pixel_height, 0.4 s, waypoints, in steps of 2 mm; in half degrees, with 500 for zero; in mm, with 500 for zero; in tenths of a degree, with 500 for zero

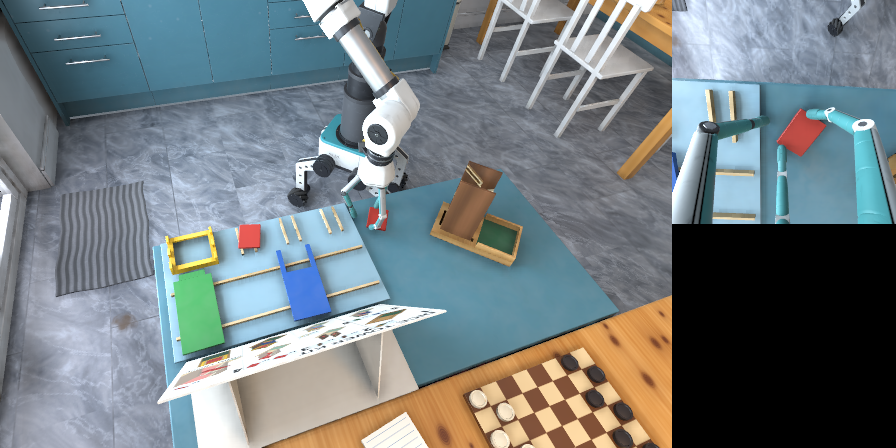R 140 808 672, 0 100 0, 99 0 -13, 61, tips 0 -31 199, 42 21 200, -29 13 200. Base. Camera 1572, 6 78 62, 100 -7 0

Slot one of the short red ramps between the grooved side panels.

R370197417500500500485t500500500i490496499m510502499 B500500500
